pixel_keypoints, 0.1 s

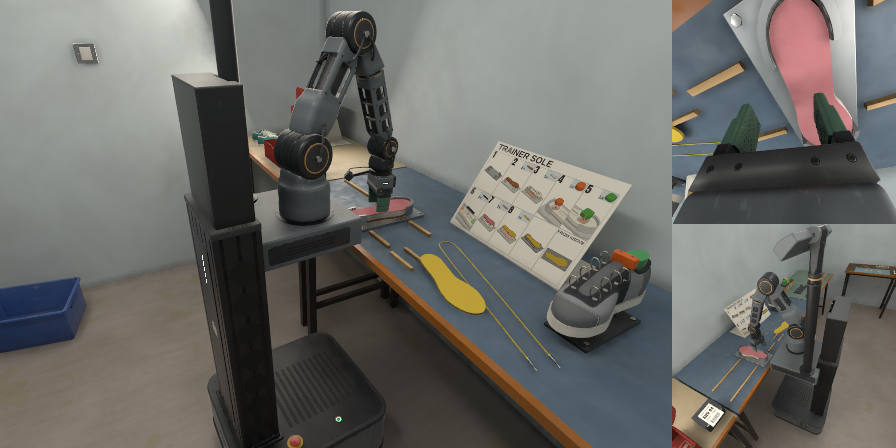R 137 -68 1275, -2 89 46, -24 -45 86, 67. Base. Camera 599, 1 -89 -45

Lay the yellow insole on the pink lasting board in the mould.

R554423460552488456550468467 B500500500
